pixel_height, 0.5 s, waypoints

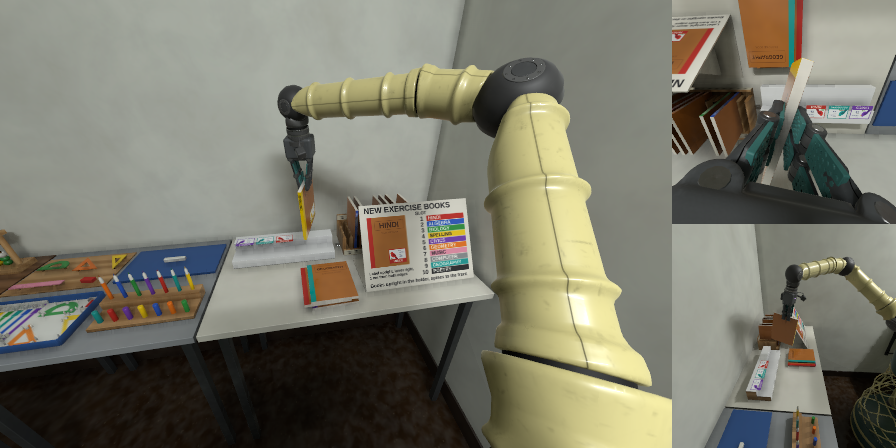R -101 244 743, 4 98 17, -99 1 13, 11. Base. Head -29 28. Camera 606, 0 47 88, 100 0 0

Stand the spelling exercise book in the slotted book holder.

R339154431491483506489 B500500500
